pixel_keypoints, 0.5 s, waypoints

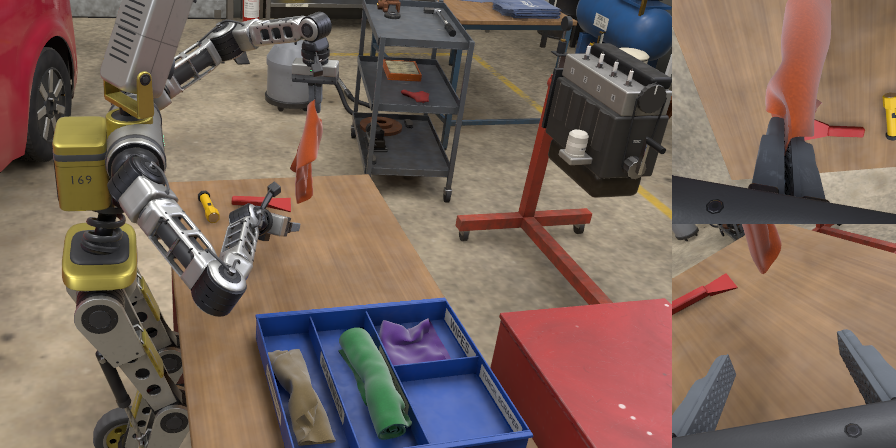R -142 -4 1950, 29 2 96, 93 24 -29, 83. L -52 -297 1987, -1 85 53, -99 -10 13, 3. Base. Camera 1130, 7 -87 -49

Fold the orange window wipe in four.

R418492509420487510458504506 L475263497476322506482324505 B500500500
